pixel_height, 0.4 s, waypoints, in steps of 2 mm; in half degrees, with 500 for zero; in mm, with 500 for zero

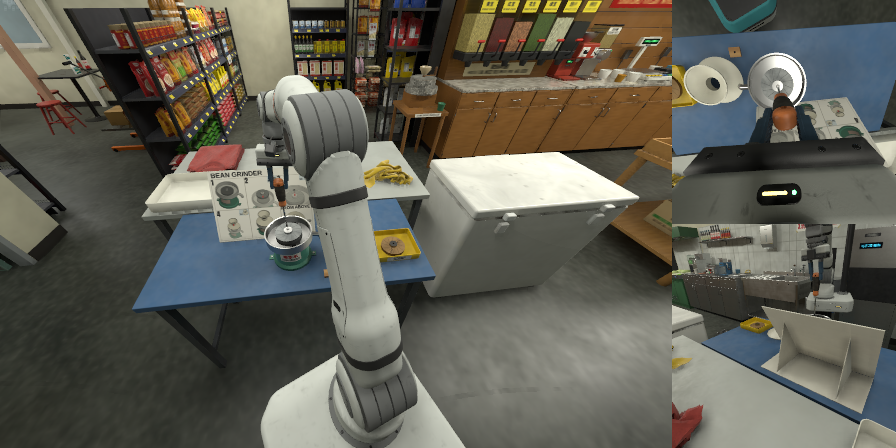R -180 410 620, -9 99 -7, -99 -10 -13, 32. Camera 1558, 0 68 73, 100 0 0

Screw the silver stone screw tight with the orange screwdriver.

R277184574500408500491
